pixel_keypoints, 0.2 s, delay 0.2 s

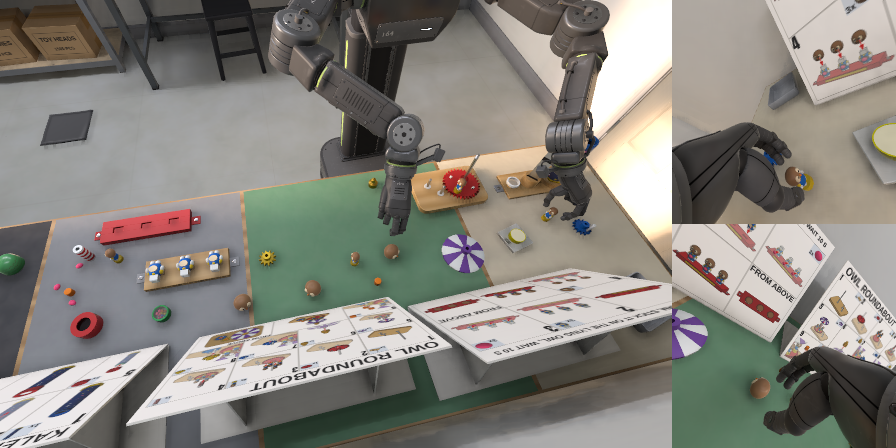R 136 -7 732, -2 49 87, -10 87 -49, 36, tips 12 15 105, 20 63 106, 6 63 106, -8 34 56, -18 33 50. L 559 -37 816, -2 49 87, -73 -60 32, 36, tips 12 -15 104, 20 -64 106, 5 -63 106, -8 -34 56, -18 -33 50. Base. Camera 726, 3 -49 -87

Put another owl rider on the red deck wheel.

R534485489531513488525541493t500499500i500500500m500500500r500500500l500500499 L749437507705468508729491505t500500500r500500500l500500500 B500500500
